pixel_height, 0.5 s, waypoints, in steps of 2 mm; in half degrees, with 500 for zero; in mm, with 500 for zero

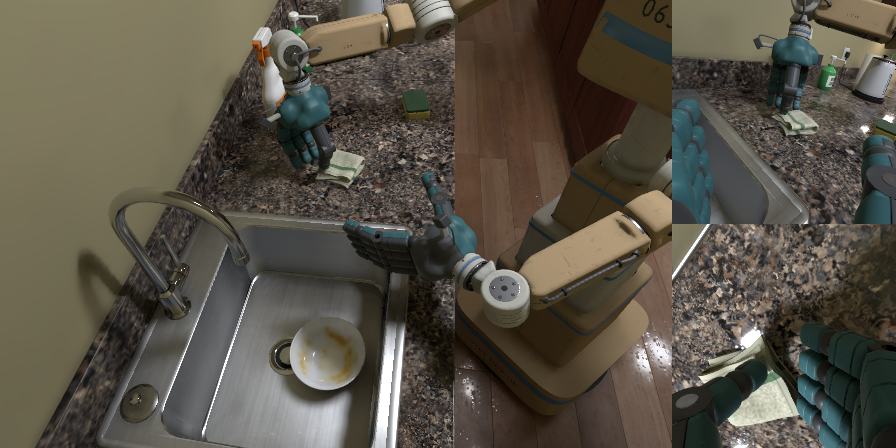R -109 735 834, 11 98 -15, -60 18 78, 31, tips 0 -31 180, 43 26 183, 14 26 183, -14 26 183, -43 26 183. L 65 659 569, -57 11 81, 78 -23 58, 156, tips 0 97 180, 43 -93 183, 14 -93 183, -14 -93 183, -43 -93 183. Camera 1650, -6 77 64, 100 8 0

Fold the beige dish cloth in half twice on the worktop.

R316159452497509496499t500500500i500500500m500500500r500500500l500500500 L395212496
